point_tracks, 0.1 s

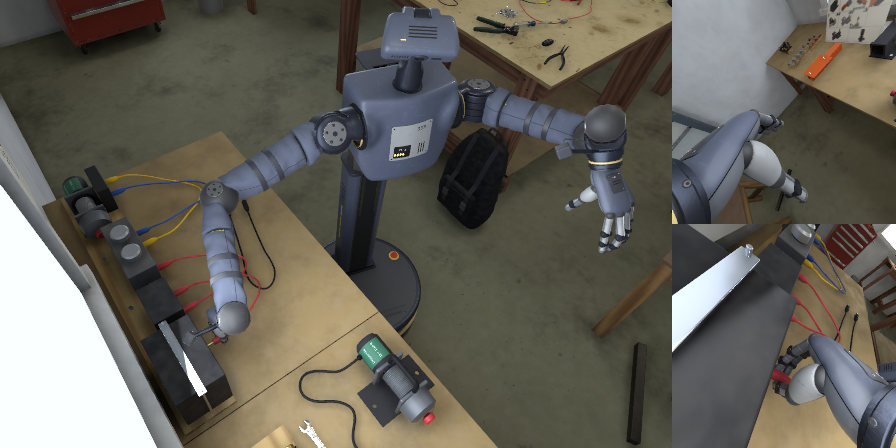R -300 293 1259, -3 72 69, -52 -60 61, 11, tips 16 33 124, 24 58 126, 6 60 125, -10 43 56, -22 41 51. L 539 5 1027, -5 61 79, -36 -75 56, 96, tips 15 12 123, 21 -106 124, 4 -106 125, -13 -107 122, -28 -104 102. Base. Camera 1248, 5 -61 -79
0: (214.3, 307.1, 1.176)
1: (223.0, 339.0, 1.249)
2: (218.5, 330.2, 1.268)
3: (0.016, 0.033, 0.124)
4: (0.024, 0.058, 0.126)
5: (0.006, 0.060, 0.125)
6: (-0.010, 0.043, 0.056)
7: (-0.022, 0.041, 0.051)
10: (615.0, 187.9, 0.932)
11: (569.3, 205.7, 1.059)
12: (604.7, 246.4, 0.994)
13: (0.015, 0.012, 0.123)
14: (0.021, -0.106, 0.124)
15: (0.004, -0.106, 0.125)
16: (-0.013, -0.107, 0.122)
17: (-0.028, -0.104, 0.102)
base: (0.000, 0.000, 0.000)

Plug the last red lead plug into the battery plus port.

0: (214.3, 307.2, 1.176)
1: (222.1, 337.6, 1.253)
2: (219.3, 331.9, 1.265)
3: (0.019, 0.049, 0.119)
4: (0.022, 0.048, 0.122)
5: (0.006, 0.053, 0.121)
6: (-0.010, 0.043, 0.055)
7: (-0.021, 0.041, 0.051)
10: (615.0, 187.8, 0.932)
11: (569.4, 205.6, 1.059)
12: (604.7, 246.3, 0.994)
